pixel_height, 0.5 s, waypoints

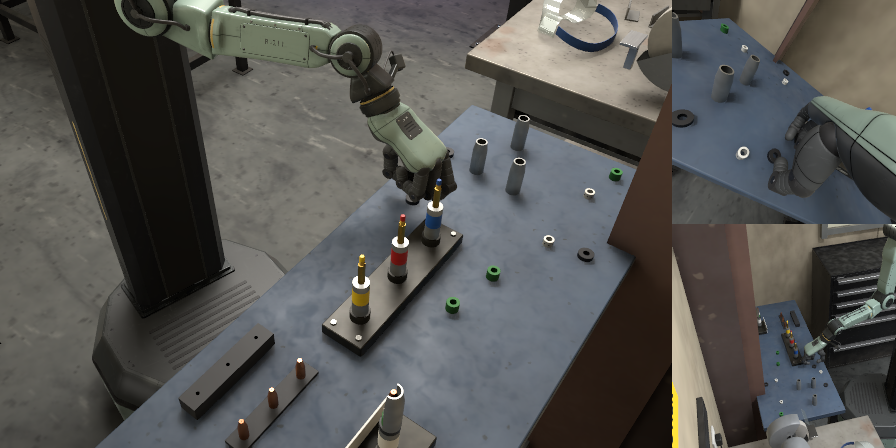R 132 741 831, -1 100 0, 75 1 -66, 20, tips 22 29 129, 23 84 131, 8 52 90, -14 48 80. Base. Camera 767, 0 70 71, 100 0 0

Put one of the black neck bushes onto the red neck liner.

R411201000501500499501t500501500i500499500m500500499r500500500 B500500500
